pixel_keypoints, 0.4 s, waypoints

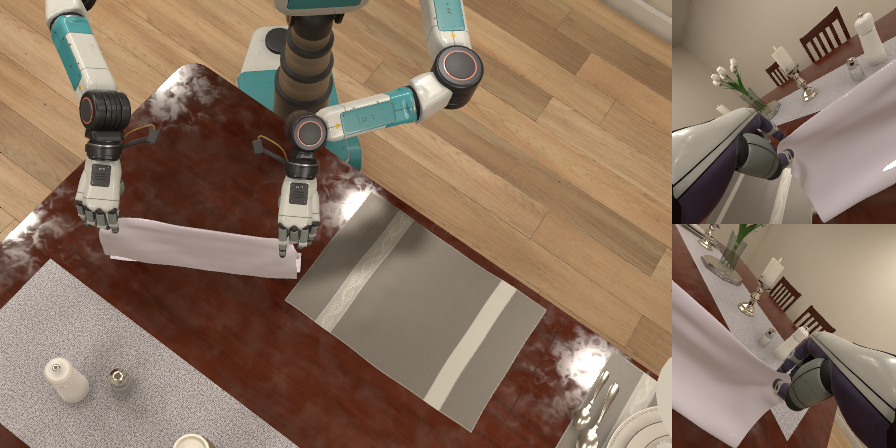R -429 -2 1480, -13 62 77, 0 78 -63, 0, tips 17 44 120, 21 60 122, 4 51 124, -13 51 120, -28 60 108. L -97 27 1512, -13 62 77, 1 -78 63, 0, tips 19 -52 119, 21 -82 124, 4 -48 123, -12 -62 120, -27 -63 108. Camera 1557, 12 -40 -91

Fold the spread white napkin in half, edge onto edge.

R276431526283489523281500523t499506497i500499500m500496498l500500500 L455454526450510522450521522t497497499i500500500m501504498l500500500
